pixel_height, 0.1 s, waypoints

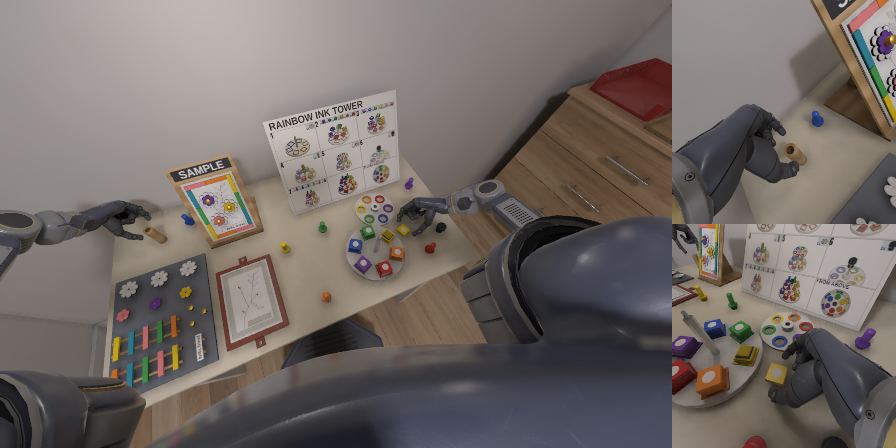R 232 634 360, -47 80 -38, -63 0 78, 33, tips 15 13 124, 15 78 125, 6 43 74, -10 41 65, -22 39 58. L -564 570 318, 21 98 4, 4 4 -100, 30, tips 15 -15 124, 15 -78 126, 6 -43 74, -10 -40 66, -21 -39 60. Base. Head -15 60. Camera 661, 0 87 50, 100 0 0

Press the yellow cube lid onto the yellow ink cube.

R406223032504499495498t500502500i500500500m500501499r500499500l501500501 L141226091500500500501t500501500i500501500m500500499r500500499l500500500 B500500500 E504496
